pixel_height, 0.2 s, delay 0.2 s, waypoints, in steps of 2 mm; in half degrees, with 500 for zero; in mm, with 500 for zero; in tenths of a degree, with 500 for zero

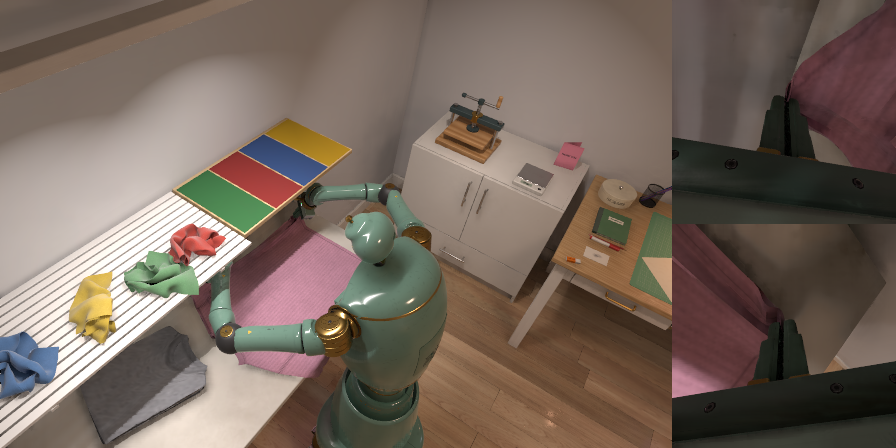R -62 1446 1502, -41 86 30, -27 -43 86, 2. L -433 1415 1148, -64 62 46, 55 78 -29, 2. Base. Camera 2302, 5 70 71, 100 -8 0

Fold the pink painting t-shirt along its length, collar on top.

R299216427511477492499 L201271454497500496499 B499500500
